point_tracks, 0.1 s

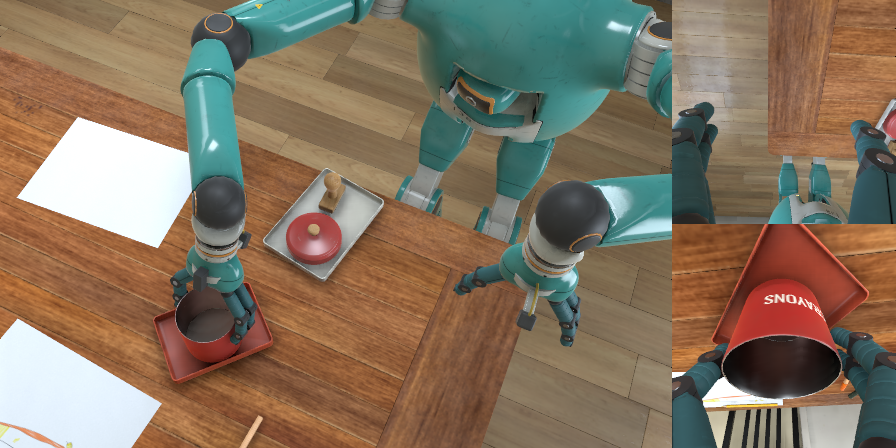R -197 146 1044, -17 75 64, 89 40 -23, 92, tips 0 -58 145, 12 51 147, -12 52 147. L 238 112 879, -1 52 86, -91 -36 21, 126, tips 0 75 145, 12 -74 147, -12 -74 147. Camera 1042, 1 -52 -86
0: (214.2, 261.8, 0.967)
1: (180.4, 300.5, 1.057)
2: (240.6, 331.3, 1.031)
3: (0.000, -0.058, 0.145)
4: (0.012, 0.051, 0.147)
5: (-0.012, 0.052, 0.147)
10: (539.8, 266.0, 0.776)
11: (462.5, 286.6, 0.894)
12: (568.6, 329.6, 0.864)
13: (0.000, 0.075, 0.145)
14: (0.012, -0.074, 0.147)
15: (-0.012, -0.074, 0.147)

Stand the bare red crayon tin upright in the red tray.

0: (213.6, 259.6, 0.961)
1: (175.5, 296.6, 1.053)
2: (244.5, 331.8, 1.024)
3: (0.000, -0.068, 0.145)
4: (0.012, 0.064, 0.147)
5: (-0.012, 0.064, 0.147)
10: (539.9, 266.0, 0.776)
11: (462.6, 286.6, 0.894)
12: (568.7, 329.6, 0.864)
